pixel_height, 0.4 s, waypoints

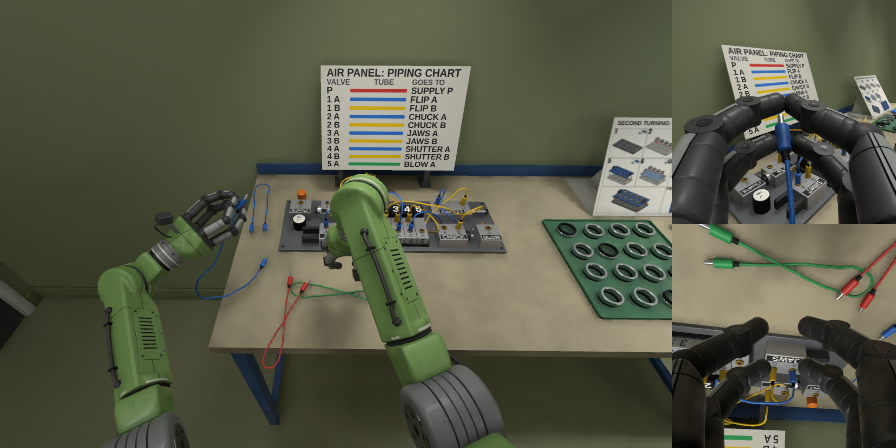R 22 582 464, -6 94 34, -98 0 -18, 21, tips 19 -19 147, 18 18 147, -18 19 146, -18 -19 147. L -217 471 519, 70 -22 68, 70 4 -71, 0, tips 18 6 146, 18 -6 146, -18 -12 146, -18 13 146. Base. Head 0 46. Camera 741, 0 72 70, 100 0 0

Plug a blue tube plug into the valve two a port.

R344255159500500500499t500501500i500500500m500500500r500501500 L232176345516517484501t500498499i500505498m500507498r500492497 B500501500 E500503
